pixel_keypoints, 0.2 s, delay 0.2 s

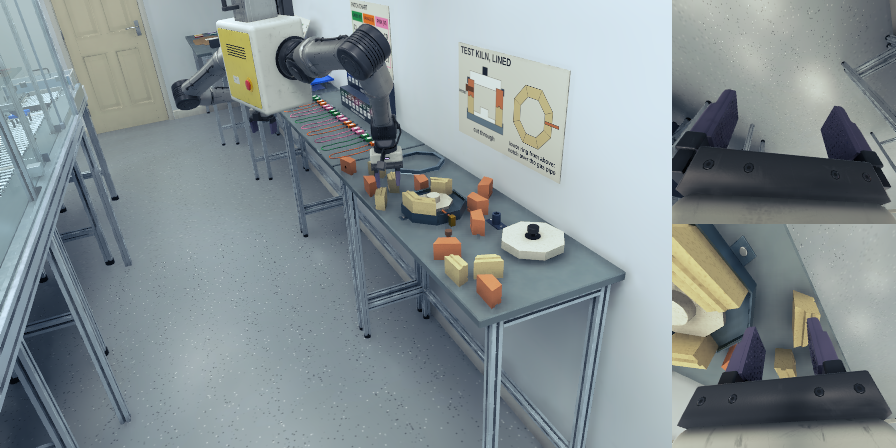R 161 -133 1647, 12 87 48, -99 9 8, 49. L -329 -432 2447, 11 87 48, 88 14 -46, 94. Base. Camera 1636, -12 -87 -48

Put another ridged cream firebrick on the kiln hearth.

R540385519555438515531439522 L423320500 B500500500
